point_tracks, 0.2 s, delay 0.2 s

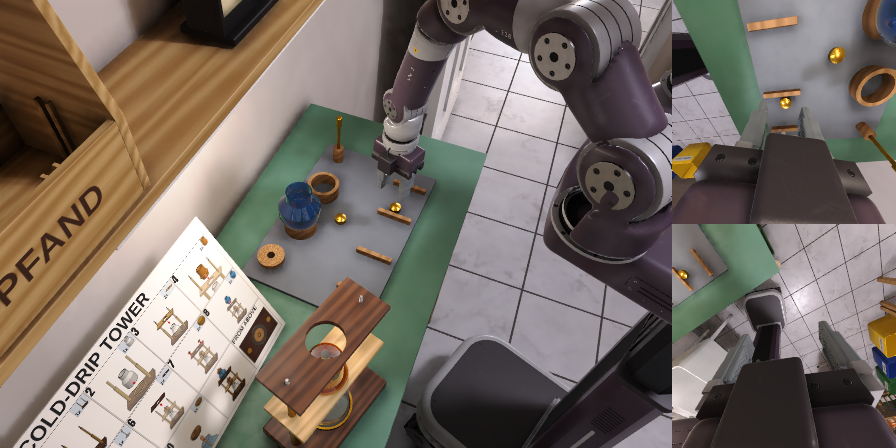R 440 -352 1075, -1 62 79, 67 -58 46, 94. L 122 -77 1123, -1 63 78, -74 -53 42, 44. Base. Camera 959, 1 -61 -79
0: (573.6, -7.2, 0.980)
1: (538.0, 61.7, 1.049)
2: (565.2, 37.7, 1.101)
10: (398.6, 144.4, 1.029)
11: (381.0, 179.0, 1.136)
12: (404.8, 194.2, 1.109)
base: (0.000, 0.000, 0.000)

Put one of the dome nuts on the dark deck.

0: (573.5, -7.2, 0.980)
1: (537.9, 61.7, 1.049)
2: (565.1, 37.7, 1.101)
10: (402.6, 151.7, 1.081)
11: (383.5, 185.5, 1.185)
12: (409.9, 195.9, 1.167)
